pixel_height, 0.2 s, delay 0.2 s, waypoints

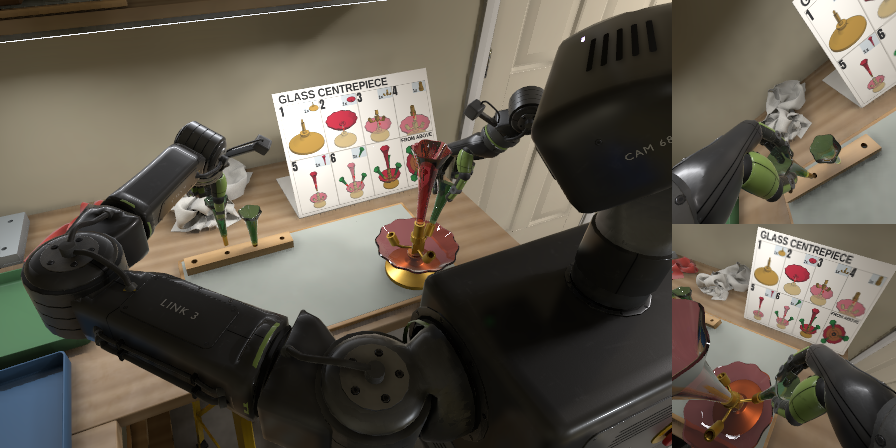R 220 532 751, -30 90 -32, -41 19 89, 19, tips 14 28 124, 23 62 125, 6 63 125, -11 43 56, -22 42 51. L -236 546 715, 0 100 0, 38 0 -92, 19, tips 15 -28 124, 25 -61 125, 6 -62 125, -10 -43 56, -22 -41 51. Base. Camera 700, 0 63 77, 100 0 0

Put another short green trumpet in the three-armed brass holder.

R443190167500500501508t500495500i500504500m500505500r500500500l501499501 L236193198505523507485t502486497i498509497m500507497r500500500l501501501 B500500500
